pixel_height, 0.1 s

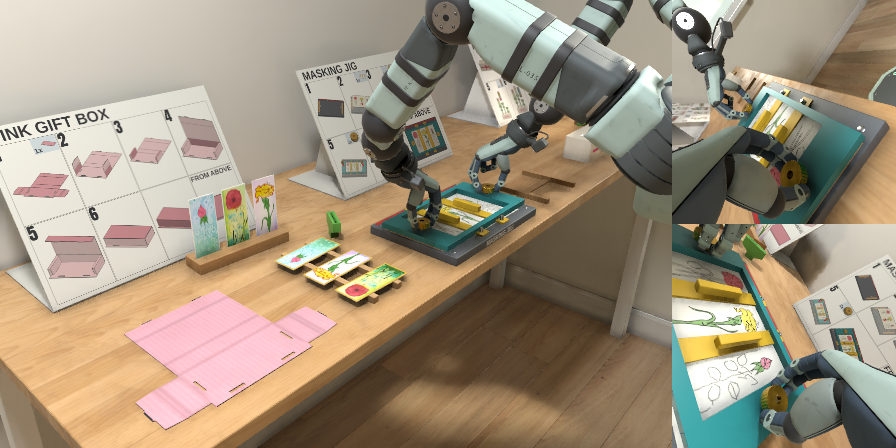R 321 483 1206, 0 100 -1, -94 0 35, 22, tips 12 22 104, 21 56 105, 5 56 105, -8 35 47. L 158 483 1033, 0 100 0, -77 0 -64, 22, tips 14 -22 104, 20 -57 105, 5 -56 104, -8 -36 47. Base. Camera 531, 0 43 90, 100 0 0

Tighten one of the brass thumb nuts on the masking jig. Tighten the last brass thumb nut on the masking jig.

R488186047501546500485t504518494i498490497m500491497r500500500 L422221047500545500485t501482495i499510497m500508497r500500500 B500500500
